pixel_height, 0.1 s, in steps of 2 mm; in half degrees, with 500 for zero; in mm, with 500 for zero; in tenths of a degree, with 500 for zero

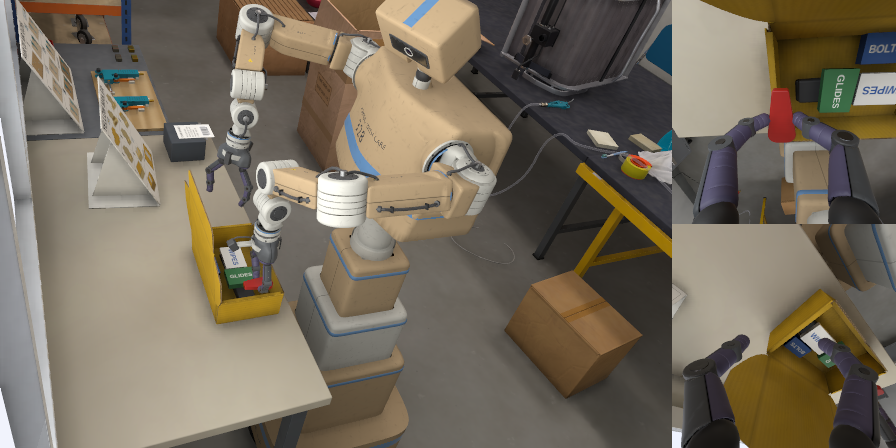R -88 987 1264, -7 98 -18, 91 -1 -41, 81, tips 0 -49 146, 0 49 147. L 30 1022 1002, 0 100 0, -38 0 92, 24, tips 0 17 145, 0 -23 146. Base. Camera 1942, 13 62 77, 98 -21 0

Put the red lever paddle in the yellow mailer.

R222189479502483499495t500504500i500495500 L251265459500500501485t500487495i500519494 B500500500
